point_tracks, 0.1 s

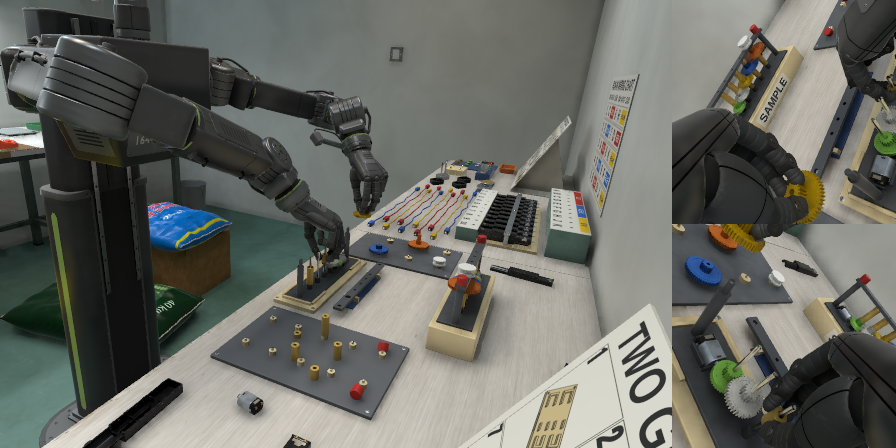R -22 57 814, 0 94 33, 100 -2 4, 5, tips 13 31 104, 20 48 105, 5 49 105, -8 35 50, -18 34 45. L 54 -34 904, -5 94 33, -52 -30 80, 6, tips 13 -31 104, 20 -49 105, 6 -49 105, -8 -35 50, -18 -34 45. Base. Camera 377, 6 -94 -33
0: (322.2, 191.5, 0.774)
1: (316.3, 254.0, 0.813)
2: (329.7, 253.8, 0.814)
3: (0.013, 0.031, 0.104)
4: (0.020, 0.048, 0.105)
5: (0.005, 0.049, 0.105)
6: (-0.008, 0.035, 0.050)
7: (-0.018, 0.034, 0.045)
10: (365.7, 148.4, 0.865)
11: (357.8, 204.7, 0.914)
12: (364.8, 208.1, 0.894)
13: (0.013, -0.031, 0.104)
14: (0.020, -0.049, 0.105)
15: (0.006, -0.049, 0.105)
16: (-0.008, -0.035, 0.050)
17: (-0.018, -0.034, 0.045)
base: (0.000, 0.000, 0.000)

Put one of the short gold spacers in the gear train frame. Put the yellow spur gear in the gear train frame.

0: (322.0, 193.1, 0.775)
1: (317.5, 255.4, 0.814)
2: (328.2, 255.2, 0.815)
3: (0.013, 0.035, 0.103)
4: (0.019, 0.046, 0.104)
5: (0.005, 0.047, 0.105)
6: (-0.008, 0.035, 0.051)
7: (-0.017, 0.034, 0.046)
10: (365.7, 148.3, 0.865)
11: (358.5, 205.0, 0.912)
12: (364.0, 207.7, 0.896)
13: (0.014, -0.036, 0.103)
14: (0.020, -0.047, 0.104)
15: (0.005, -0.047, 0.104)
